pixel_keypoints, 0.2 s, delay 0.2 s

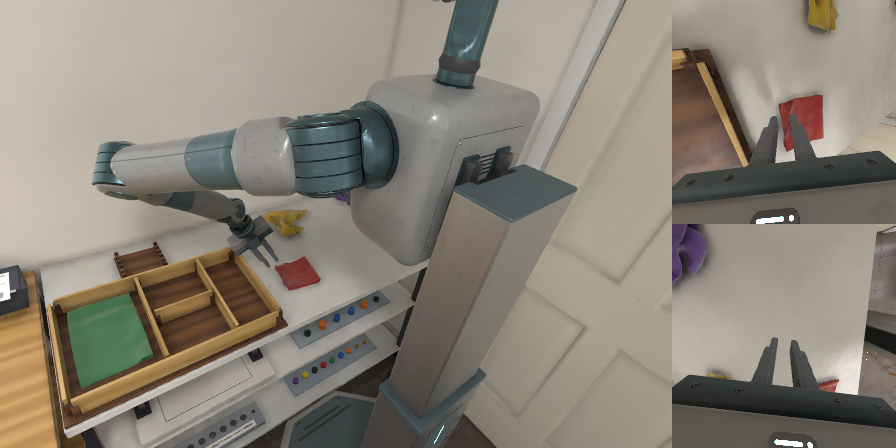R 62 -82 1449, -9 94 33, 31 34 -89, 22. L -216 120 1218, 32 61 73, 80 -58 14, 21. Base. Camera 855, 12 -82 -56

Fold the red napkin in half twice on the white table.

R518423500 L426515511442547508434554507 B500500500
